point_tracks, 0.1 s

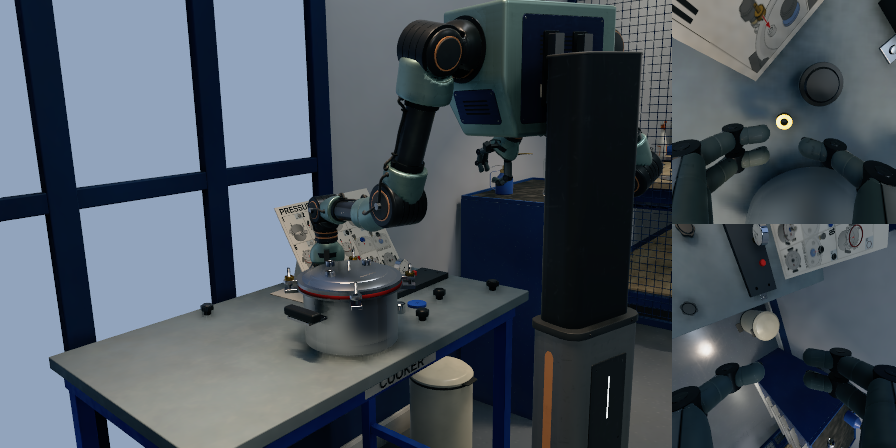R 447 -139 1748, -27 71 65, -44 -69 57, 34, tips 0 -26 129, 12 25 131, -12 25 131. L -18 189 1582, 4 98 20, 100 -4 -3, 25, tips 0 22 130, 12 -21 131, -12 -21 131. Base. Camera 556, -4 -98 -20
0: (505.7, 143.2, 1.670)
1: (492.6, 181.6, 1.733)
2: (481.8, 169.7, 1.764)
3: (0.000, -0.026, 0.129)
4: (0.012, 0.025, 0.131)
5: (-0.012, 0.025, 0.131)
10: (326.2, 250.3, 1.557)
11: (336.8, 293.7, 1.581)
12: (319.7, 294.3, 1.582)
13: (0.000, 0.022, 0.130)
14: (0.012, -0.021, 0.131)
15: (-0.012, -0.021, 0.131)
base: (0.000, 0.000, 0.000)

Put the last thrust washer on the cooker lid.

0: (505.5, 143.3, 1.671)
1: (492.4, 181.7, 1.734)
2: (481.7, 169.9, 1.765)
10: (326.0, 251.5, 1.558)
11: (336.6, 294.9, 1.581)
12: (319.5, 295.5, 1.583)
